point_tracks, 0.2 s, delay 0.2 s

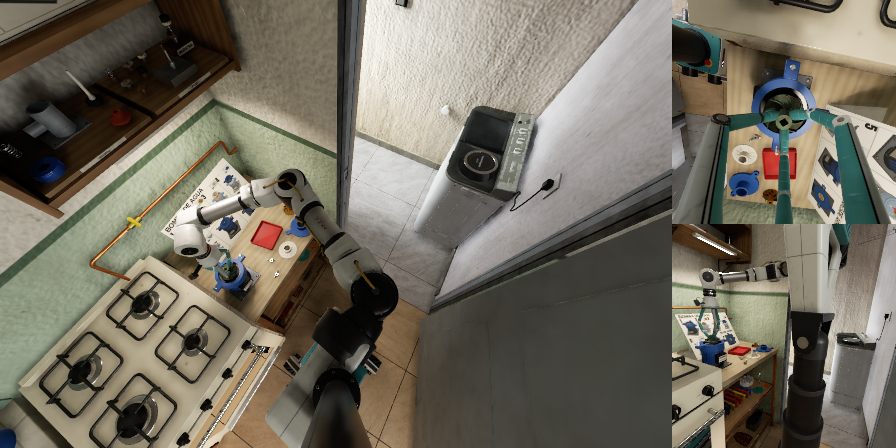R -448 185 1037, 0 46 89, -64 -68 35, 19, tips 0 -16 199, 13 8 199, -14 8 199. Base. Camera 1984, 0 -46 -89
0: (212.2, 258.6, 0.930)
1: (227.2, 272.0, 1.030)
2: (222.6, 264.9, 1.044)
3: (0.000, -0.016, 0.199)
4: (0.013, 0.008, 0.199)
5: (-0.014, 0.008, 0.199)
base: (0.000, 0.000, 0.000)

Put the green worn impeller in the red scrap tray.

0: (210.8, 257.7, 0.920)
1: (225.2, 269.9, 1.023)
2: (222.3, 265.5, 1.031)
3: (0.000, -0.002, 0.194)
4: (-0.006, -0.004, 0.191)
5: (0.005, -0.004, 0.191)
